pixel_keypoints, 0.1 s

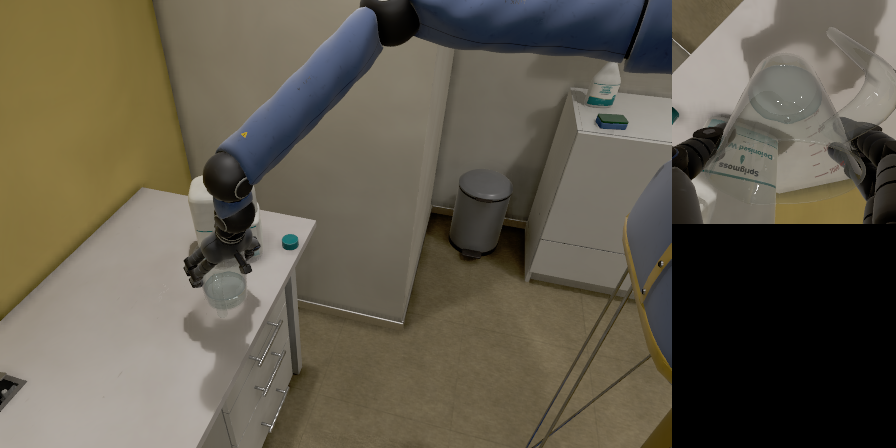R -270 98 1154, -30 45 84, -81 35 -47, 103, tips 0 -64 176, 15 62 178, -15 61 178. Camera 923, 0 -78 -63

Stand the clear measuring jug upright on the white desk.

R392535506407553503365580509t500530498i500474498m500474498
